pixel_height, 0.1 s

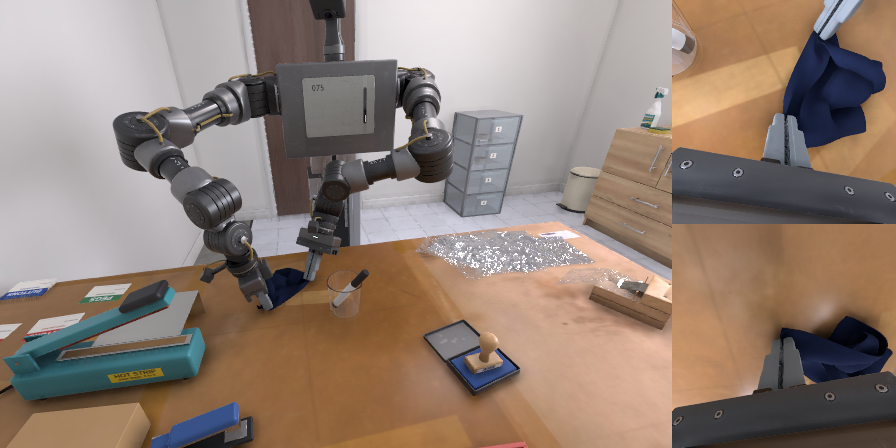R -188 502 562, 22 97 12, -37 -3 93, 2. L -91 500 666, -29 85 -45, -86 -3 51, 2. Camera 518, -2 46 89, 100 4 0

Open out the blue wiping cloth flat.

R265297033500500500498 L308269035500500500498
